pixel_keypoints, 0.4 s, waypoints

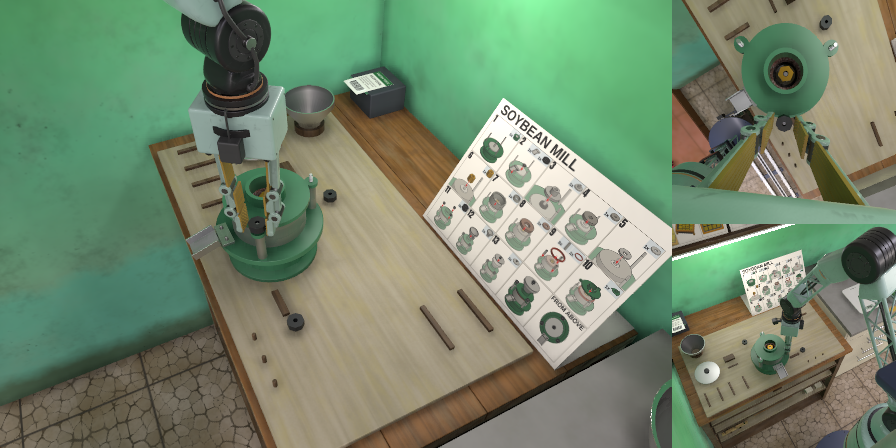R -137 -10 906, 0 69 72, 99 12 -12, 41. Base. Camera 835, 0 -70 -72

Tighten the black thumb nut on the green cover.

R411410501403499486436482516 B500500500
